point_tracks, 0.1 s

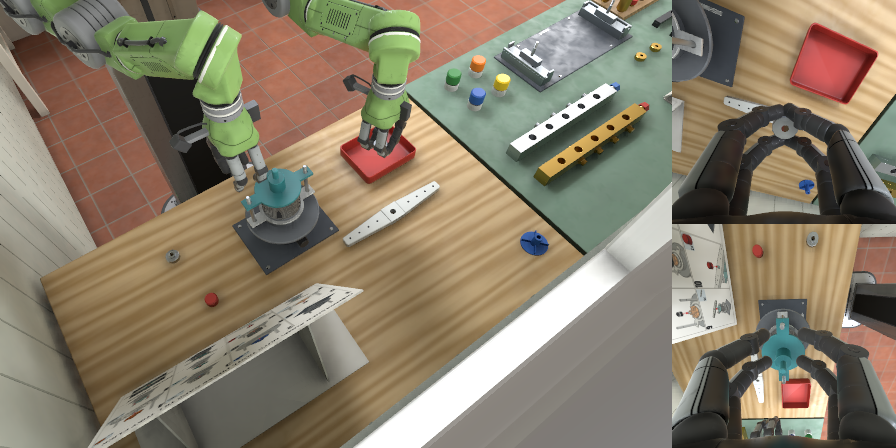R -166 -92 817, 0 52 85, -58 -69 42, 30, tips 18 -23 147, 18 23 146, -18 23 147, -18 -23 147. L 90 -160 949, -1 52 85, 59 -69 42, 0, tips 20 5 146, 18 -6 145, -18 -3 145, -18 5 144. Base. Camera 901, 0 -52 -85
0: (226.8, 122.0, 0.715)
1: (247.3, 179.9, 0.807)
2: (233.1, 161.4, 0.828)
3: (0.018, -0.023, 0.147)
4: (0.018, 0.023, 0.146)
5: (-0.018, 0.023, 0.147)
6: (-0.018, -0.023, 0.147)
10: (385.3, 100.3, 0.847)
11: (382.2, 141.3, 0.954)
12: (376.8, 147.3, 0.945)
13: (0.020, 0.005, 0.146)
14: (0.018, -0.006, 0.145)
15: (-0.018, -0.003, 0.145)
16: (-0.018, 0.005, 0.144)
base: (0.000, 0.000, 0.000)

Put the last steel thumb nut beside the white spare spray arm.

0: (250.1, 112.6, 0.728)
1: (268.1, 170.4, 0.820)
2: (253.6, 152.5, 0.841)
4: (0.018, 0.023, 0.147)
10: (406.8, 103.5, 0.878)
11: (403.4, 144.0, 0.982)
12: (395.4, 147.6, 0.977)
13: (0.019, -0.007, 0.140)
14: (0.018, 0.011, 0.137)
15: (-0.018, 0.011, 0.137)
16: (-0.018, -0.009, 0.137)
